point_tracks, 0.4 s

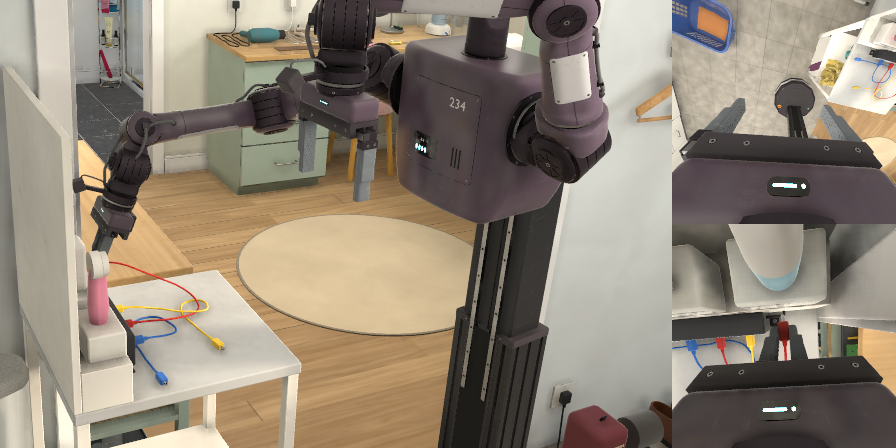R -488 73 1886, -38 90 21, -48 -38 79, 14. L -4 -63 1242, -7 91 40, -61 -36 71, 110. Base. Camera 968, 7 -91 -40
0: (114.8, 205.6, 1.861)
1: (97.7, 262.4, 1.872)
2: (93.0, 255.5, 1.899)
10: (338.8, 89.0, 1.194)
11: (303.8, 160.9, 1.288)
12: (362.8, 192.2, 1.196)
base: (0.000, 0.000, 0.000)

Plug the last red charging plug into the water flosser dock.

0: (111.1, 206.3, 1.857)
1: (93.4, 261.8, 1.875)
2: (90.7, 257.7, 1.890)
10: (339.2, 89.0, 1.194)
11: (304.0, 160.7, 1.288)
12: (363.1, 192.1, 1.196)
